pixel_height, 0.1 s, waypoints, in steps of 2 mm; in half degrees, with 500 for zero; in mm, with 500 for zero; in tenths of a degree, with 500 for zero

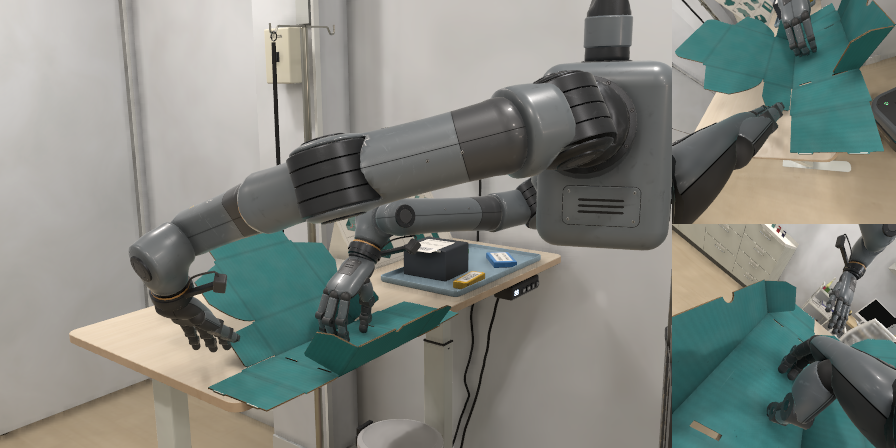R 16 489 1329, 1 100 1, -67 1 -74, 45, tips 17 16 123, 26 77 124, 6 78 124, -15 78 121. L -231 467 1102, 0 99 -17, -14 -17 -98, 28, tips 57 -103 74, 33 -143 96, 6 -153 102, -22 -144 97. Base. Camera 1392, -1 21 98, 100 3 0

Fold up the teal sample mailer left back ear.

R353335445502501496505t500500500i500505501m500503502r500500500 L190366457497484502499i500500500m500500500r500500500 B500500500
